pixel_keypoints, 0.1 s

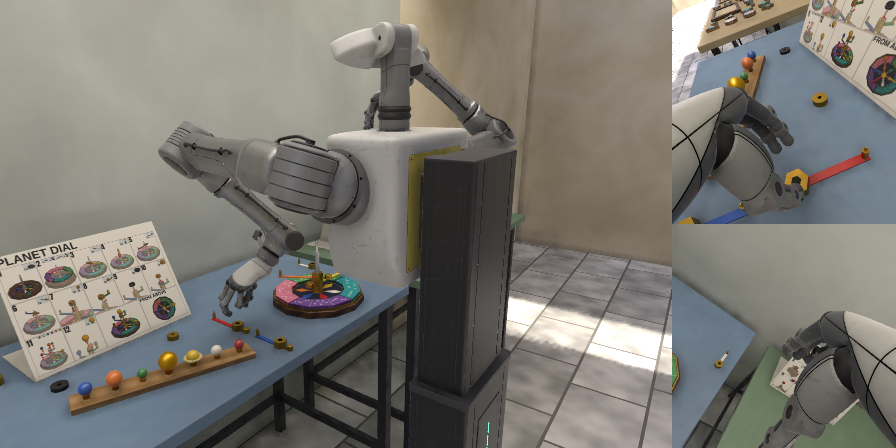R 154 -322 1546, 1 97 26, -79 -15 59, 104, tips 9 -10 133, 25 112 135, 7 113 135, -11 113 131. L -270 223 1278, -24 88 42, 61 -20 77, 44, tips 14 -21 134, 26 -81 136, 7 -81 135, -11 -43 71. Base. Camera 611, -1 -97 -26

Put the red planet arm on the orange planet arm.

R546296500562353500530352500 L408571503411619505390633500t500500500r500500500 B500500500
